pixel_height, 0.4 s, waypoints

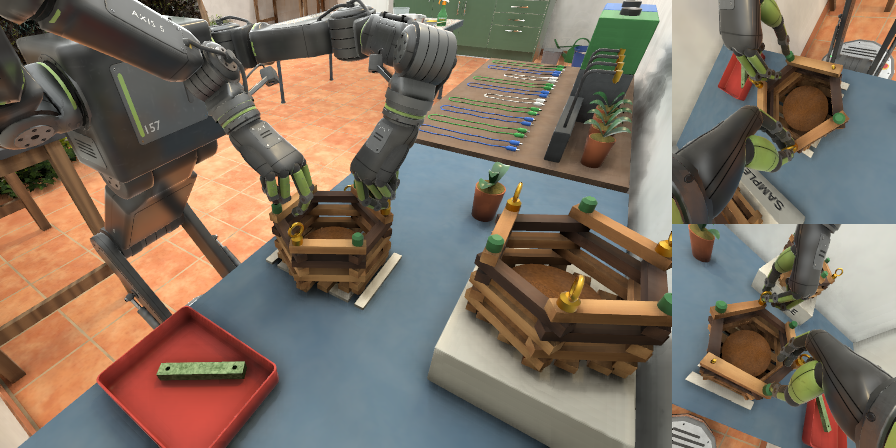R -92 335 489, -1 100 0, 83 1 -55, 34, tips 15 22 124, 24 71 126, 7 72 126, -10 40 66, -21 39 60. L 73 332 492, 29 94 15, 84 -33 43, 1, tips 15 -38 124, 24 -53 126, 6 -56 125, -10 -42 56, -22 -42 51. Base. Camera 482, -2 62 78, 100 3 0

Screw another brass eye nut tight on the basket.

R286204140499500500501t502499500i500500500r500500500l500500500 L385195150500518499505t500504500i500497500m500497500r500501500l500500501 B500500500
